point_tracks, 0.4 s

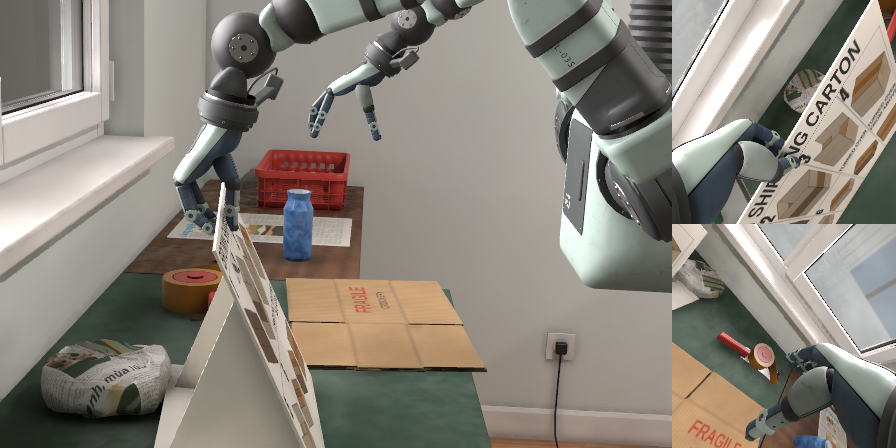R 15 -145 1591, -4 98 21, -100 -6 6, 81, tips 13 -10 103, 18 89 104, 3 89 105, -11 90 102. L -122 1 1121, 36 92 17, 93 -34 -16, 0, tips 15 -36 103, 18 -46 104, 3 -43 106, -10 -43 101. Base. Camera 1274, 4 -98 -22
0: (347.9, 55.8, 1.565)
1: (376.0, 133.5, 1.588)
2: (313.1, 130.3, 1.594)
3: (0.013, -0.010, 0.103)
4: (0.018, 0.089, 0.104)
5: (0.003, 0.089, 0.105)
6: (-0.011, 0.090, 0.102)
10: (184.6, 123.9, 1.101)
11: (234.3, 220.5, 1.119)
12: (218.1, 226.5, 1.122)
13: (0.015, -0.036, 0.103)
14: (0.018, -0.046, 0.104)
15: (0.003, -0.043, 0.106)
16: (-0.010, -0.043, 0.101)
base: (0.000, 0.000, 0.000)

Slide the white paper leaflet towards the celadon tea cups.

0: (347.8, 55.9, 1.566)
1: (375.9, 133.6, 1.589)
2: (313.0, 130.4, 1.594)
10: (184.6, 114.1, 1.098)
11: (234.7, 211.0, 1.116)
12: (218.1, 217.2, 1.120)
13: (0.017, -0.071, 0.078)
14: (0.016, -0.025, 0.092)
15: (0.005, -0.026, 0.095)
16: (-0.010, -0.040, 0.099)
